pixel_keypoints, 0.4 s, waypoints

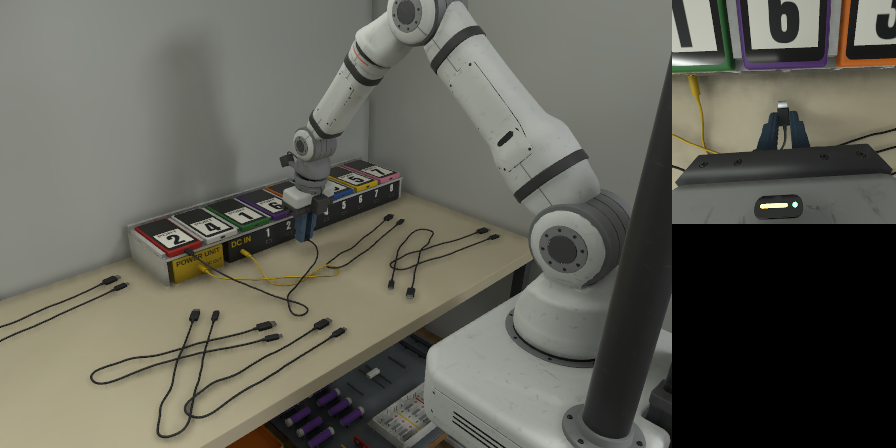R -70 22 1255, -13 84 53, 70 -30 64, 15. Base. Camera 600, 0 -90 -43

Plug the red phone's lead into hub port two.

R465445521457514525464511517
